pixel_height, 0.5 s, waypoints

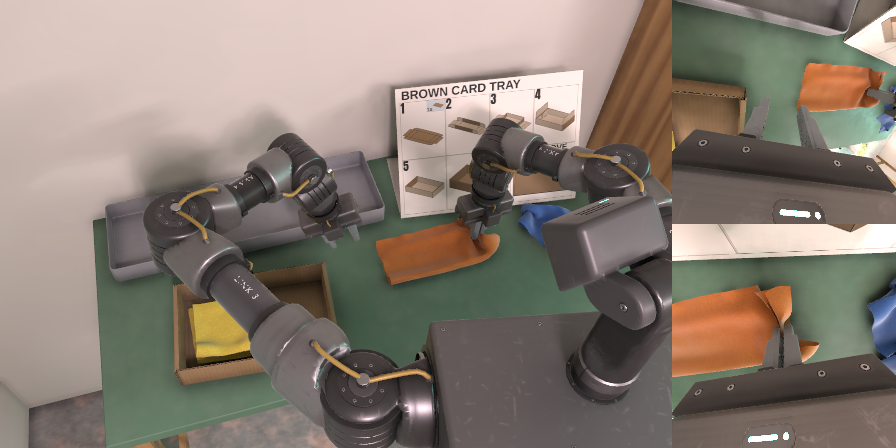R 291 1173 874, -1 100 -1, 95 1 32, 3. L -6 1076 792, 27 95 15, 94 -29 15, 39. Base. Camera 1203, -2 79 61, 100 2 0

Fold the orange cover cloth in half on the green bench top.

R479224058500500500502 L343237128 B500500500
